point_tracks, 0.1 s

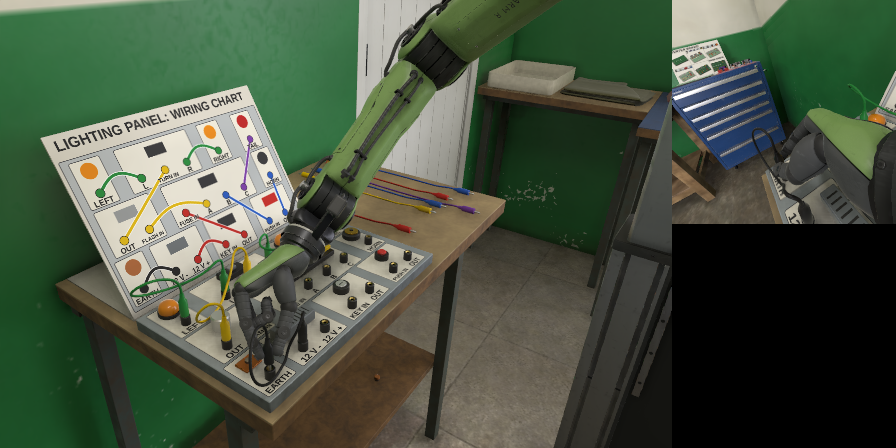R -85 156 661, 14 93 -33, -98 8 -19, 0, tips 17 37 124, 16 59 127, 7 45 62, -10 43 55. Camera 1332, 1 -88 -47
0: (258.8, 255.7, 0.701)
1: (275.7, 344.8, 0.663)
2: (259.9, 346.8, 0.659)
3: (0.017, 0.037, 0.124)
4: (0.016, 0.059, 0.127)
5: (0.007, 0.045, 0.062)
6: (-0.010, 0.043, 0.055)

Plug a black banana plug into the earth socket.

0: (260.1, 257.6, 0.702)
1: (276.5, 346.7, 0.665)
2: (260.8, 348.6, 0.661)
3: (0.017, 0.052, 0.119)
4: (0.019, 0.043, 0.120)
6: (-0.010, 0.042, 0.056)
